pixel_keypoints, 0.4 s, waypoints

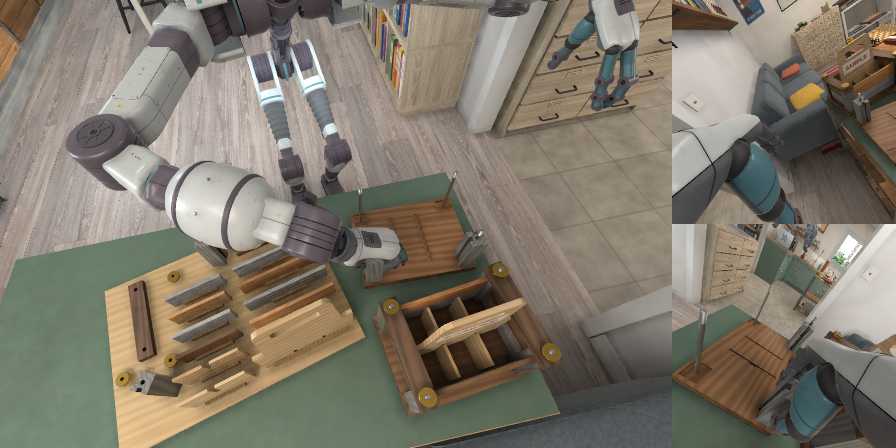R 87 88 734, 7 49 87, 98 -17 2, 34, tips 22 30 153, 33 84 156, 9 84 155. L 512 -304 684, 8 50 86, -34 -80 49, 119, tips 21 14 152, 30 -130 154, 6 -130 154. Camera 1523, -7 -50 -86

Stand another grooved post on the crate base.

R539520500521560500552552500t500492500i500511499m500510500 L776198500
